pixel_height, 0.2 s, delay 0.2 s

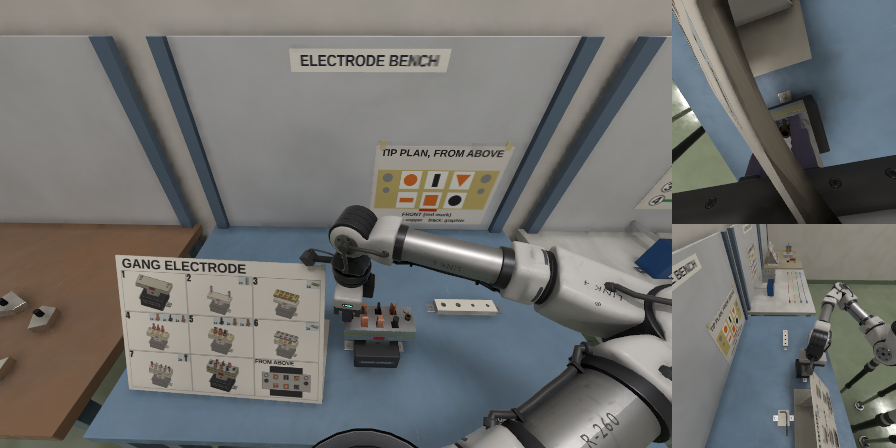R 24 480 302, -2 100 0, 13 0 99, 14. Base. Camera 628, 0 63 78, 100 0 0

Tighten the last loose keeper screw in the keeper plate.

R351314145500500498499 B500500500
